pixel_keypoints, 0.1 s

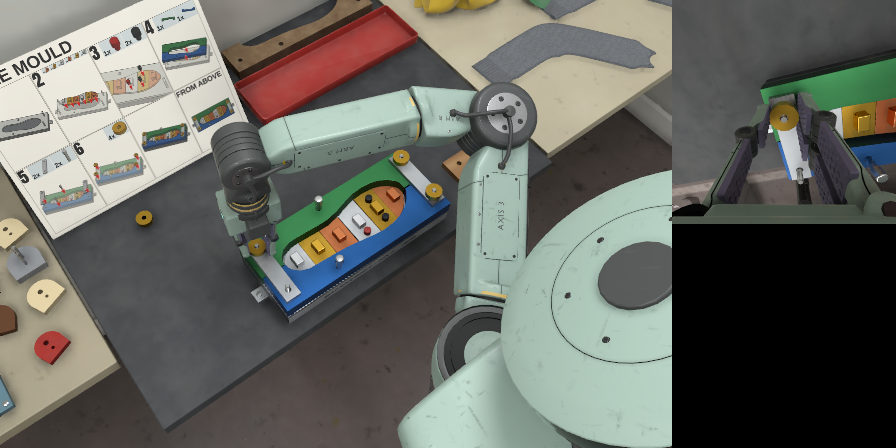R -132 32 1078, -2 49 87, 92 -33 21, 27. Base. Camera 1038, 2 -50 -87

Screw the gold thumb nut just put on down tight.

R413472499403538498438519501 B500500500
